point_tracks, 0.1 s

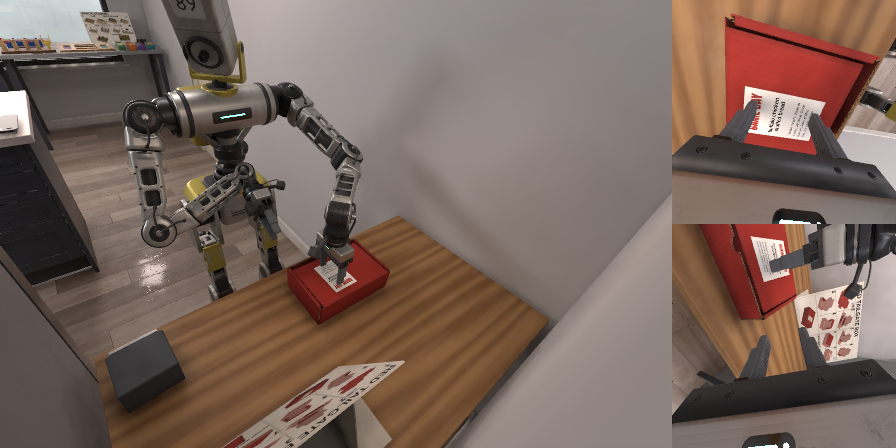R -181 25 919, 48 85 -22, 37 -42 -83, 40. L -13 137 907, -9 77 63, -60 -55 59, 72. Base. Camera 1567, 8 -79 -61
0: (256.5, 197.6, 0.945)
1: (271.7, 235.5, 0.944)
2: (275.8, 227.4, 0.894)
10: (334.4, 239.4, 0.832)
11: (321.5, 260.1, 0.934)
12: (340.2, 280.3, 0.880)
base: (0.000, 0.000, 0.000)

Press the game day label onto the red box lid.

0: (256.6, 197.5, 0.945)
1: (271.7, 235.3, 0.944)
2: (275.9, 227.2, 0.894)
10: (343.3, 234.5, 0.846)
11: (329.6, 255.3, 0.948)
12: (348.5, 275.0, 0.894)
